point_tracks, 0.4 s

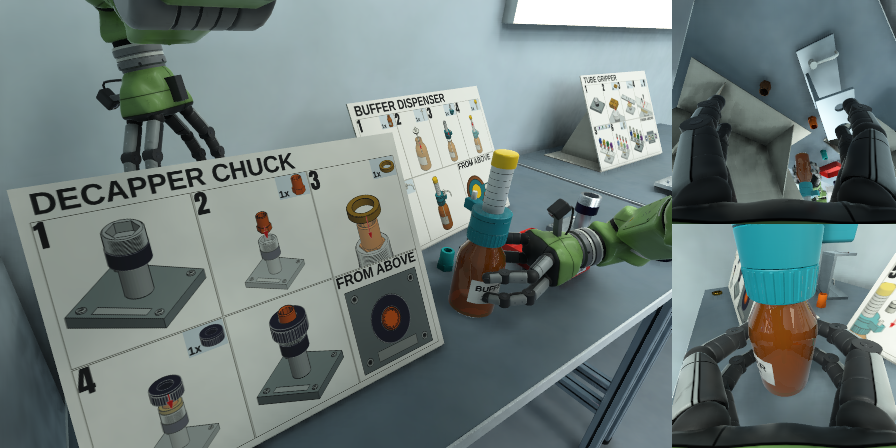R 219 73 604, -98 22 -4, -14 -46 88, 61, tips 18 -39 147, 18 38 146, -18 38 146, -18 -39 146. L -222 -68 574, 18 90 40, 31 -44 84, 126, tips 18 74 147, 18 -74 147, -18 -74 147, -18 74 146. Base. Camera 402, 3 -89 -46
0: (552.9, 253.2, 0.609)
1: (490.8, 286.4, 0.568)
2: (466.6, 256.3, 0.639)
3: (0.018, -0.039, 0.147)
4: (0.018, 0.038, 0.146)
5: (-0.018, 0.038, 0.146)
6: (-0.018, -0.039, 0.146)
10: (151.7, 91.0, 0.526)
11: (210.9, 160.8, 0.636)
12: (146.3, 195.2, 0.513)
13: (0.018, 0.074, 0.147)
14: (0.018, -0.074, 0.147)
15: (-0.018, -0.074, 0.147)
16: (-0.018, 0.074, 0.146)
base: (0.000, 0.000, 0.000)

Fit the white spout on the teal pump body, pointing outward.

0: (565.3, 259.5, 0.595)
1: (500.0, 290.6, 0.561)
2: (478.7, 264.9, 0.619)
3: (0.018, -0.014, 0.141)
4: (0.019, 0.000, 0.134)
5: (-0.017, 0.000, 0.135)
6: (-0.017, -0.001, 0.134)
10: (151.7, 91.3, 0.527)
11: (210.8, 161.0, 0.637)
12: (146.3, 195.3, 0.514)
15: (-0.018, -0.075, 0.146)
base: (0.018, 0.000, 0.000)
